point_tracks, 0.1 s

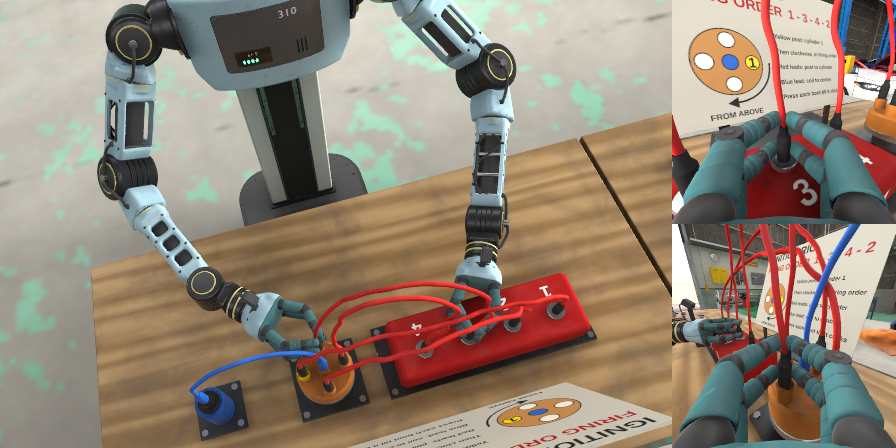R -37 201 952, 89 37 -26, -45 81 -39, 1, tips 18 -8 131, 19 8 132, -19 13 131, -19 -12 130. L 242 188 981, -22 87 -45, -97 -17 16, 1, tips 19 8 131, 19 -9 132, -19 -12 131, -19 13 131. Base. Camera 1878, -6 -46 -89
0: (254.5, 310.6, 0.984)
1: (316.4, 333.7, 0.956)
2: (310.9, 344.4, 0.948)
3: (0.018, -0.008, 0.131)
4: (0.019, 0.008, 0.132)
5: (-0.019, 0.013, 0.131)
6: (-0.019, -0.012, 0.130)
10: (478.3, 267.5, 1.035)
11: (465.1, 327.1, 0.983)
12: (476.9, 329.5, 0.979)
13: (0.019, 0.008, 0.131)
14: (0.019, -0.009, 0.132)
15: (-0.019, -0.012, 0.131)
16: (-0.019, 0.013, 0.131)
base: (0.000, 0.000, 0.000)

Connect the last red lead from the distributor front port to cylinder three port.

0: (253.8, 310.7, 0.980)
1: (316.1, 334.4, 0.954)
2: (310.7, 344.7, 0.946)
3: (0.018, 0.019, 0.114)
4: (0.019, -0.031, 0.102)
5: (-0.019, -0.025, 0.106)
6: (-0.019, 0.023, 0.106)
10: (479.4, 266.8, 1.031)
11: (466.4, 327.1, 0.981)
12: (477.7, 329.4, 0.978)
13: (0.019, -0.019, 0.115)
14: (0.019, 0.031, 0.102)
15: (-0.019, 0.024, 0.106)
16: (-0.019, -0.023, 0.107)
